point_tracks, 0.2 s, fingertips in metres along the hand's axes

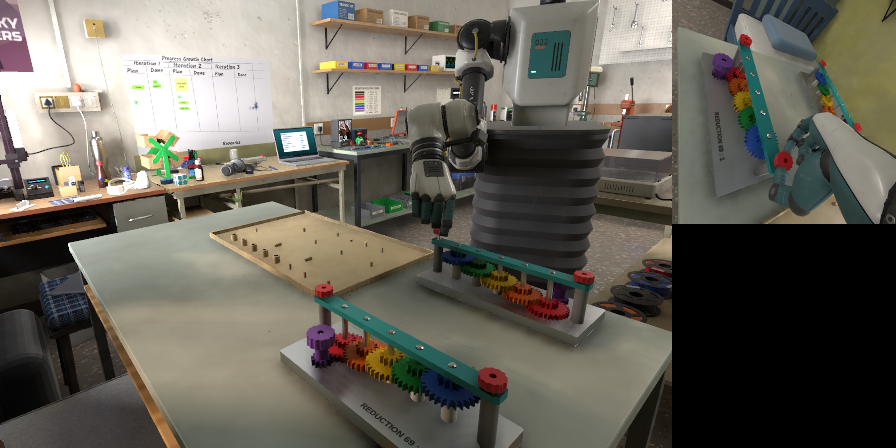R 191 20 747, 2 96 29, -4 29 -95, 10, tips 18 29 107, 18 63 108, 6 44 64, -10 42 57, -22 41 52. Base. Camera 1160, -3 -95 -30
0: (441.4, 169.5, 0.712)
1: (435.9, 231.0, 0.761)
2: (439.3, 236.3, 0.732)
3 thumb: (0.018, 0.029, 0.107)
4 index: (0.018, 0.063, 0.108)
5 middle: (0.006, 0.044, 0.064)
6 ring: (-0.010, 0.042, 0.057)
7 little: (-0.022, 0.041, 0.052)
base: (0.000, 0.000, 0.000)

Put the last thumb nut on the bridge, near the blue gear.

0: (441.4, 170.4, 0.712)
1: (436.5, 232.8, 0.757)
2: (438.7, 236.2, 0.738)
3 thumb: (0.017, 0.031, 0.105)
4 index: (0.019, 0.058, 0.106)
5 middle: (0.006, 0.045, 0.064)
6 ring: (-0.011, 0.042, 0.057)
7 little: (-0.021, 0.040, 0.052)
